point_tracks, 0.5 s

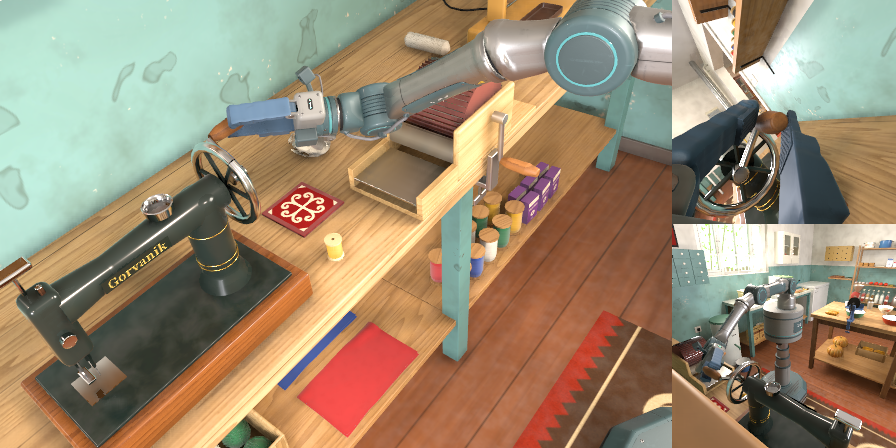R -170 -162 980, -98 14 -15, -12 19 97, 32. Camera 772, -13 -73 -67
0: (303.7, 117.1, 0.999)
1: (231.3, 119.4, 0.955)
2: (232.7, 130.5, 1.006)

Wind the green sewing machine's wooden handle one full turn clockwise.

0: (308.2, 144.8, 1.021)
1: (237.8, 156.2, 1.013)
2: (246.9, 175.4, 1.042)
